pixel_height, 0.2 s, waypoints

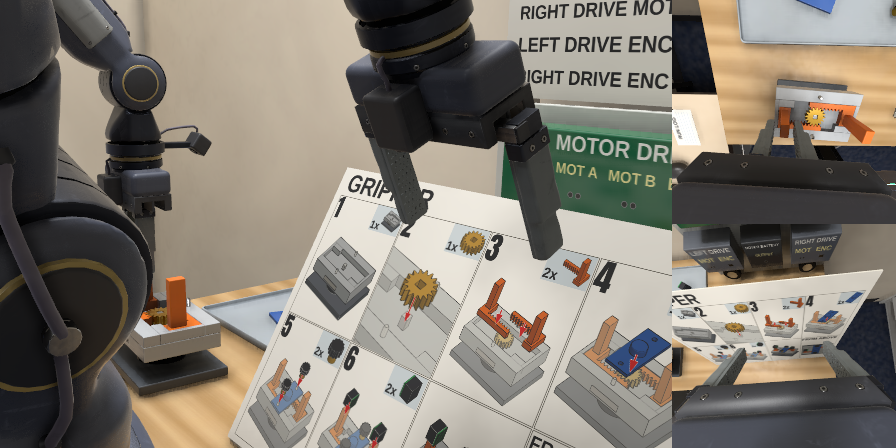R 94 108 495, 33 91 26, 61 0 -79, 110. L -245 258 909, 0 100 0, 55 0 -83, 26. Base. Camera 379, 0 22 98, 100 -1 0

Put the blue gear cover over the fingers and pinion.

R471218272499500501500 L143228162500500500504 B500500500
